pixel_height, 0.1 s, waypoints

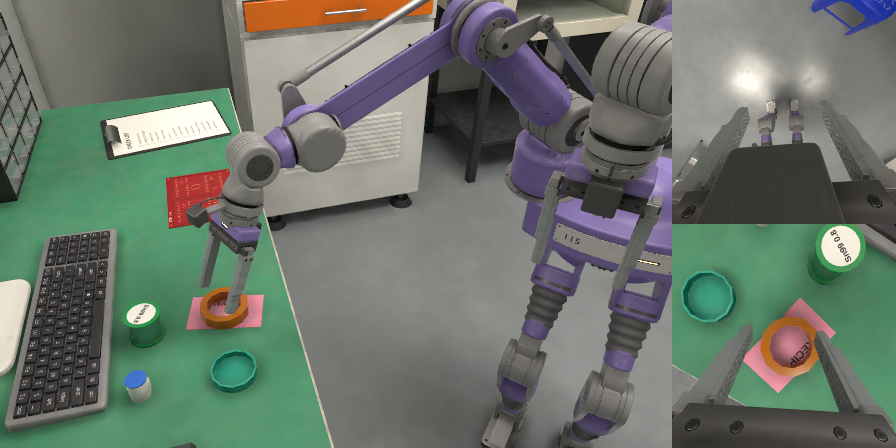R -203 650 650, -30 91 -27, -66 0 75, 70. L 279 437 478, 0 100 0, -87 0 49, 80. Camera 715, -1 62 79, 100 1 0

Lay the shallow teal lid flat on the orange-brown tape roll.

R227321062500496500510 L577264279
